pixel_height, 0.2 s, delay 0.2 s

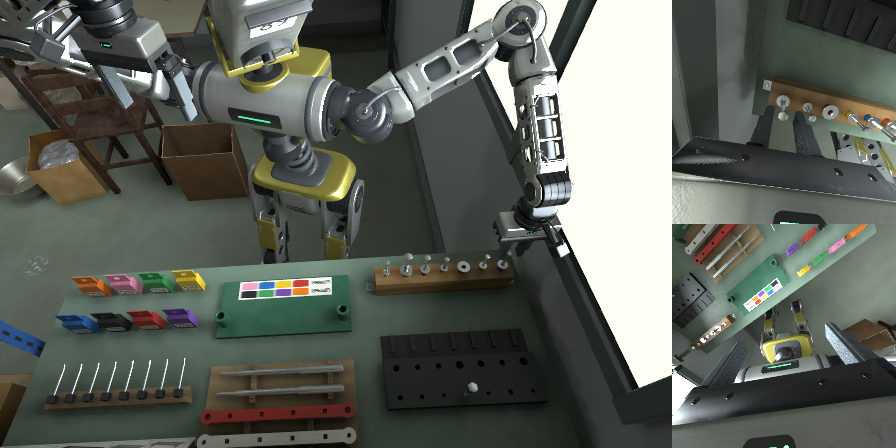R -298 337 485, 0 100 0, -94 0 33, 110. L 347 736 446, 0 100 0, -100 0 -5, 28. Base. Camera 881, -5 81 59, 100 6 0

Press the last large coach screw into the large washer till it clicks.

R154104544 L516268152 B500500500
